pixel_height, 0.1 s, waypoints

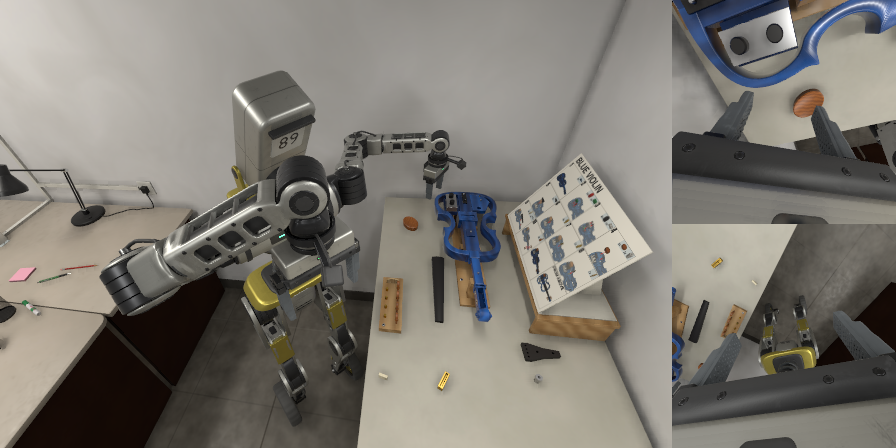R -61 436 329, 0 100 0, -83 0 -56, 110. L 309 775 1034, 1 100 0, -64 1 -77, 70. Base. Camera 931, -6 66 75, 100 9 0

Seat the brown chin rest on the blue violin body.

R321291495 L430192149500509501500 B500500500
